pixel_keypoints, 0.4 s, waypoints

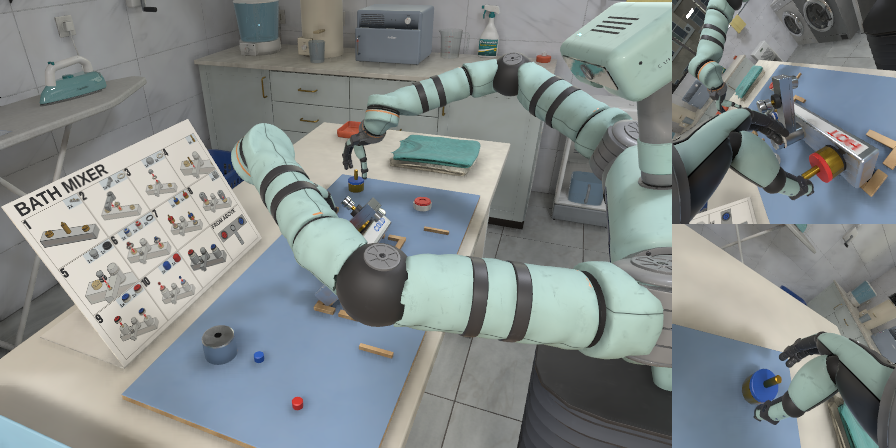R 52 -139 1283, 3 87 50, -50 -42 76, 61, tips 12 2 105, 20 76 106, 6 76 105. L -34 14 878, 4 87 49, -56 43 -71, 59, tips 13 -3 105, 20 -75 105, 5 -75 105. Base. Camera 587, -3 -87 -50

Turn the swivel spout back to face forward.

R519351500529427498510409502t500500500i500500500m500500500 L471399558472506544491474553t500500500i500501500m500501500
